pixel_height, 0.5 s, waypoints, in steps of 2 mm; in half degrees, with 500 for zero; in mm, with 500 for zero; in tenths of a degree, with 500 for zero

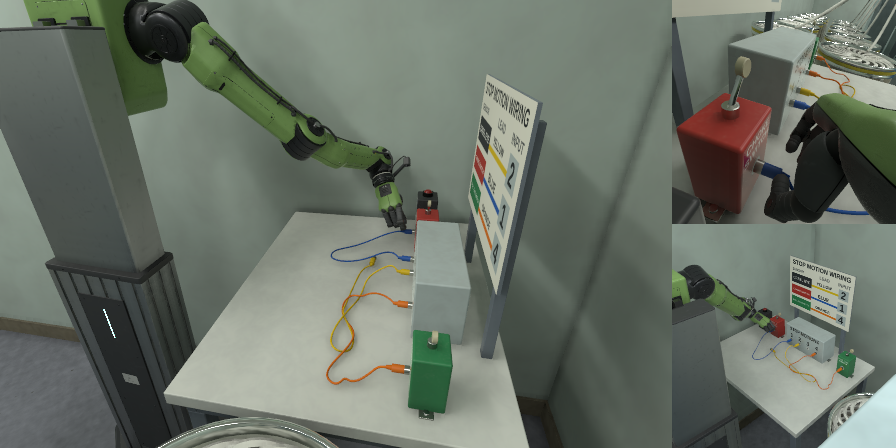R 187 485 931, 38 91 -18, -18 -11 -98, 16, tips 17 25 107, 17 69 108, 6 43 74, -10 40 66. Base. Camera 1406, -1 45 89, 100 2 0

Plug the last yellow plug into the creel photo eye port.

R393219473491499504501t500500500i500500500m500501499r500500500 B500500500
